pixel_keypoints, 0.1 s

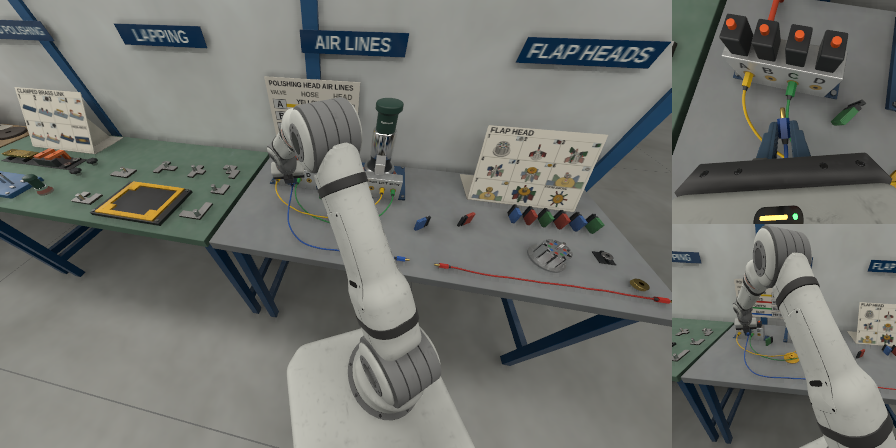R -177 -172 900, -6 23 97, 99 -8 8, 16. Base. Head -15 48. Camera 665, 0 -67 -74

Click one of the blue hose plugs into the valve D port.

R458413532461433530466433526 B500500500
